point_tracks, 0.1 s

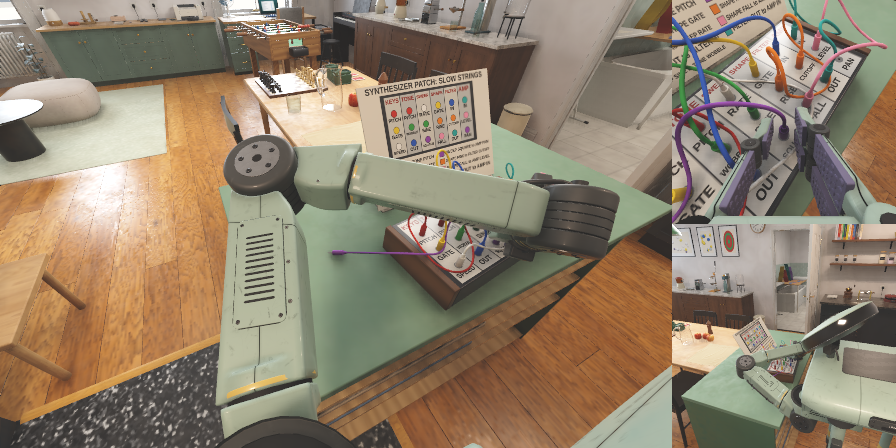R 324 17 533, 28 8 96, 92 27 -29, 24. Base. Head -26 43. Camera 469, 0 -73 -68
0: (525.0, 228.1, 0.419)
1: (489.5, 228.8, 0.540)
2: (514.3, 235.0, 0.527)
base: (0.000, 0.000, 0.000)
head: (-0.451, 0.747)

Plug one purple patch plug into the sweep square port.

0: (532.6, 222.7, 0.398)
1: (493.0, 226.3, 0.519)
2: (518.8, 232.8, 0.506)
